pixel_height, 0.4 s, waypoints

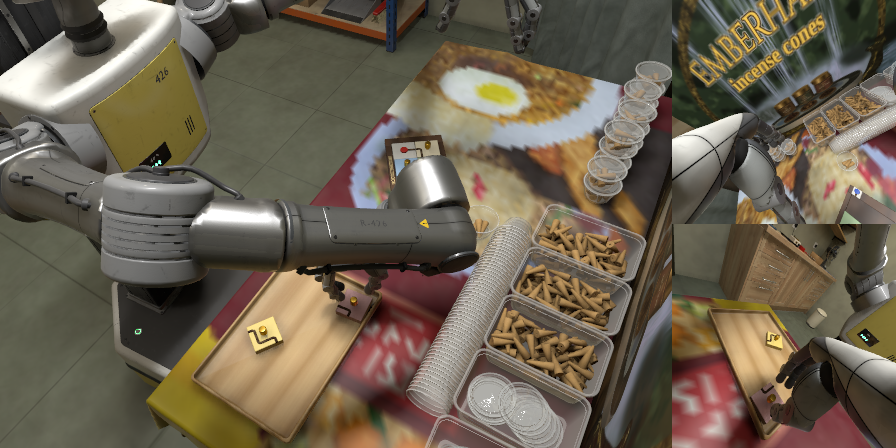R -25 690 417, 0 100 0, -100 0 1, 30, tips 15 28 134, 25 74 136, 7 74 135, -11 43 71. L 182 430 693, 0 100 0, -89 0 45, 104, tips 9 10 133, 25 -112 135, 7 -113 135, -11 -113 131. Camera 754, -6 78 62, 100 8 0

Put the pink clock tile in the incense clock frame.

R353297033500500500498t500501500i500499500m500499500r500500500 L479033324
